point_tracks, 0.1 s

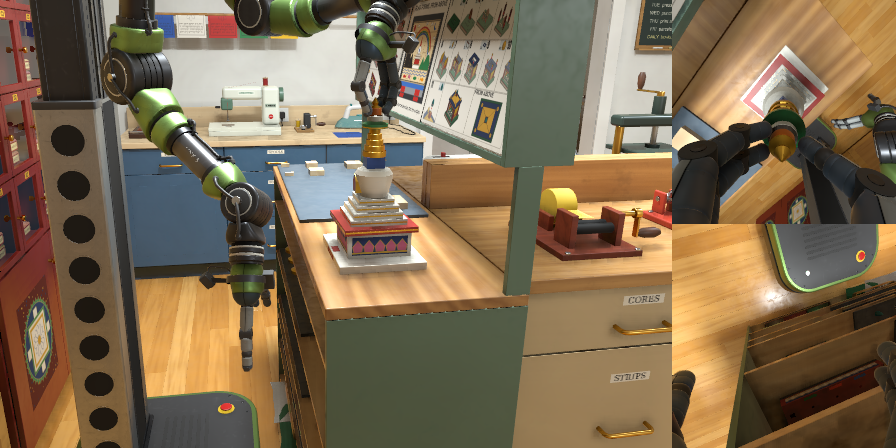R -148 198 1069, 4 87 49, 2 -49 87, 126, tips 0 -88 137, 12 87 138, -12 87 138. L 74 -221 1107, 0 95 30, -67 22 -70, 24, tips 0 22 145, 12 -20 146, -12 -20 146. Base. Camera 1277, 1 -95 -30
0: (246.6, 277.3, 1.010)
1: (247.9, 359.2, 1.005)
2: (259.4, 306.9, 1.132)
3: (0.000, -0.088, 0.137)
4: (0.012, 0.087, 0.138)
5: (-0.012, 0.087, 0.138)
10: (375.5, 39.8, 1.071)
11: (366.6, 107.1, 1.092)
12: (381.3, 105.3, 1.123)
13: (0.000, 0.022, 0.145)
14: (0.012, -0.020, 0.146)
15: (-0.012, -0.020, 0.146)
base: (0.000, 0.000, 0.000)

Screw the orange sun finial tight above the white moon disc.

0: (246.7, 277.2, 1.010)
1: (247.9, 359.1, 1.005)
2: (259.5, 306.9, 1.132)
10: (375.5, 39.7, 1.071)
11: (362.8, 107.5, 1.084)
12: (384.8, 104.7, 1.131)
13: (0.000, 0.032, 0.146)
14: (0.012, -0.031, 0.146)
15: (-0.012, -0.031, 0.146)
